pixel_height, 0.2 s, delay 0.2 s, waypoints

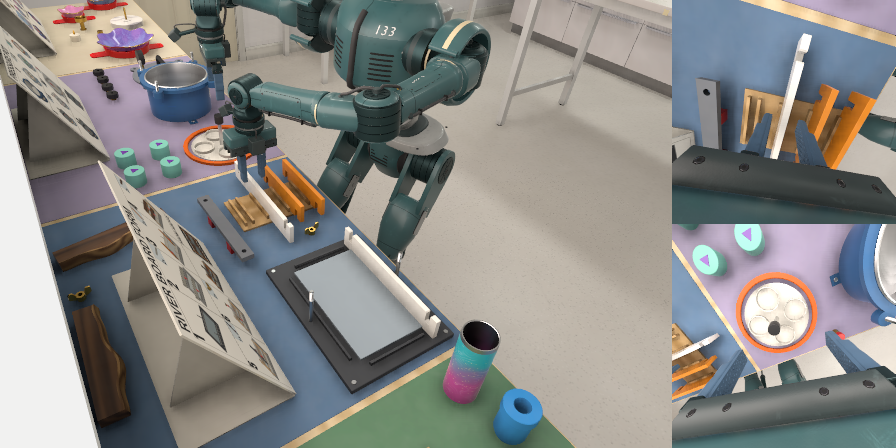R -291 562 1213, 0 100 0, -36 0 93, 110. L -165 657 949, 0 100 0, 84 0 54, 34. Base. Camera 733, 3 65 76, 100 -5 0

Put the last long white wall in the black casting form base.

R215085171 L253186035500500499500 B500499500
